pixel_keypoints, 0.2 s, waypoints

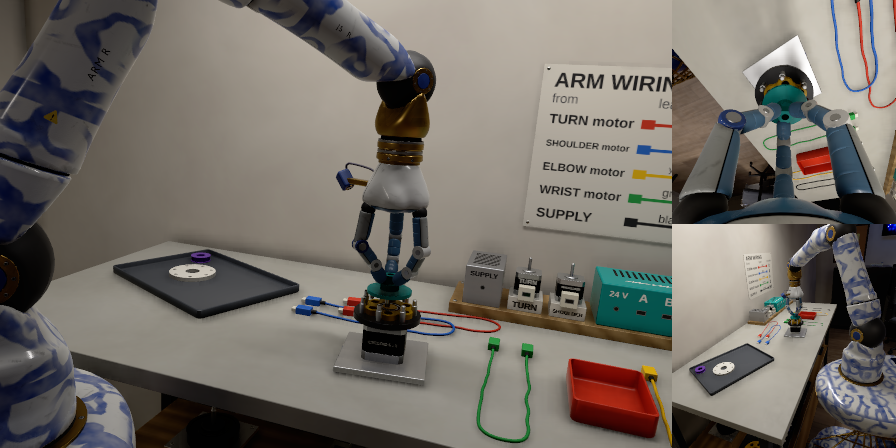R 73 66 747, -6 98 21, 95 -1 33, 12, tips 0 -12 146, 13 8 146, -13 7 146. Base. Camera 346, 6 -98 -21

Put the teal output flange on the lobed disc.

R559448501544579504558578498t500508496i490495495m510494494 B500500500
